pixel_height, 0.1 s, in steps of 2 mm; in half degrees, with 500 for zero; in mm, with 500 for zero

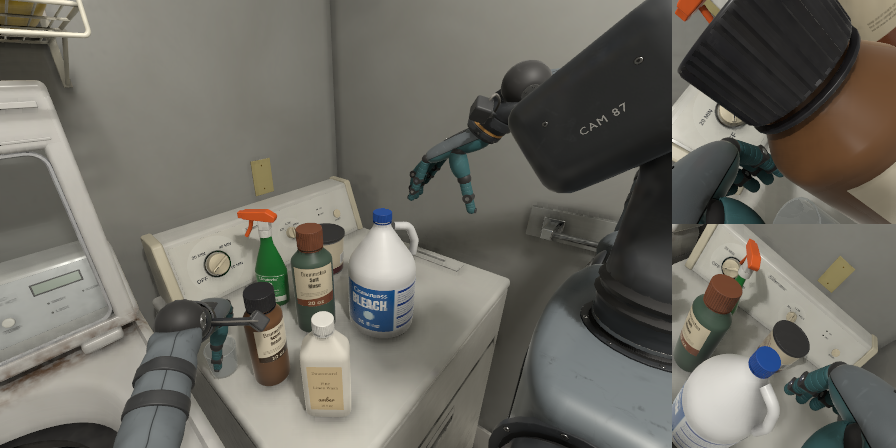R 187 206 549, 0 100 0, -71 0 71, 96, tips 15 -12 123, 21 106 124, 4 106 125, -13 107 122, -28 104 102. L -248 456 467, -14 97 18, 11 20 -97, 88, tips 15 4 125, 21 -98 125, 4 -100 125, -12 -99 122, -28 -100 105. Camera 1430, -2 41 91, 100 4 0

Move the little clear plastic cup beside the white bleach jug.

R439199612500500500500 L223348477500500500497t500500500i500501500m500503500r500500500l500501501
